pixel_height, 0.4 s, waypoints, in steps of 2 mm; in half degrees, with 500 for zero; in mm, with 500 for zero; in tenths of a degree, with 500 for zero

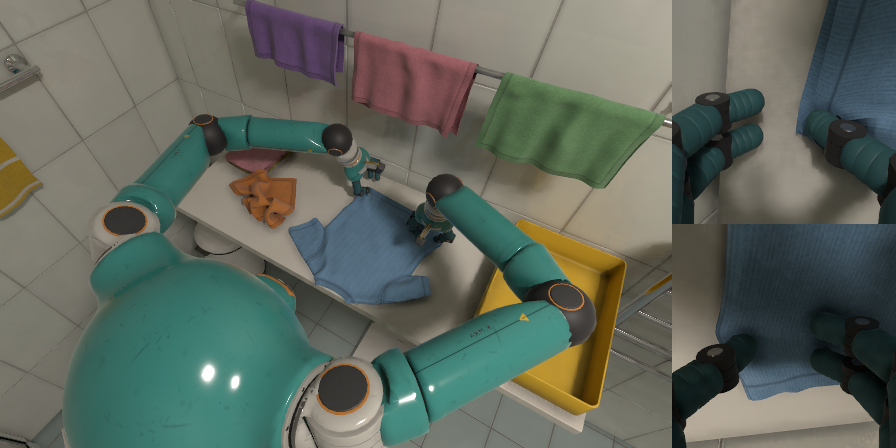R 216 788 569, 6 96 26, -85 -9 52, 30, tips 0 -24 145, 12 23 147, -12 23 146. L 79 782 746, 38 88 27, -41 42 -81, 24, tips 0 21 145, 12 -19 146, -12 -20 147. Base. Camera 1667, -2 79 61, 100 2 0

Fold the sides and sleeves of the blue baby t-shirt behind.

R427234437499500500503t500497502i500501500m500501500 L365178442500500500501t500500501i500500500m500499500 B500500500
